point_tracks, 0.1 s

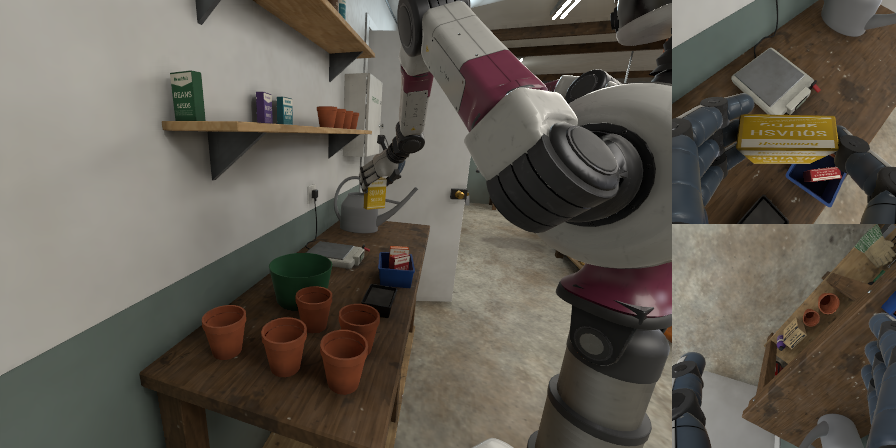R 607 -208 1183, -2 96 27, -90 11 -42, 126, tips 0 -75 145, 23 74 147, 0 74 147, -23 74 147. L 128 -133 1025, -28 42 86, 93 -8 35, 64, tips 0 43 145, 23 -32 146, 0 -38 147, -23 -38 147. Camera 1378, 2 -96 -27
0: (501.8, 134.3, 1.150)
1: (509.6, 166.9, 1.214)
2: (483.0, 168.1, 1.152)
3: (0.000, -0.075, 0.145)
4: (0.023, 0.074, 0.147)
5: (0.000, 0.074, 0.147)
6: (-0.023, 0.074, 0.147)
10: (390.2, 160.1, 0.922)
11: (385.6, 181.7, 1.040)
12: (362.6, 182.6, 1.011)
13: (0.000, 0.043, 0.145)
14: (0.023, -0.032, 0.146)
15: (0.000, -0.038, 0.147)
16: (-0.023, -0.038, 0.147)

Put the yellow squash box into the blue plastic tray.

0: (501.7, 134.3, 1.151)
1: (509.5, 166.9, 1.214)
2: (483.0, 168.2, 1.152)
10: (396.1, 174.2, 0.951)
11: (390.9, 193.5, 1.066)
12: (372.0, 194.2, 1.046)
13: (0.000, 0.025, 0.142)
14: (0.023, -0.026, 0.145)
15: (0.000, -0.026, 0.145)
16: (-0.023, -0.026, 0.145)
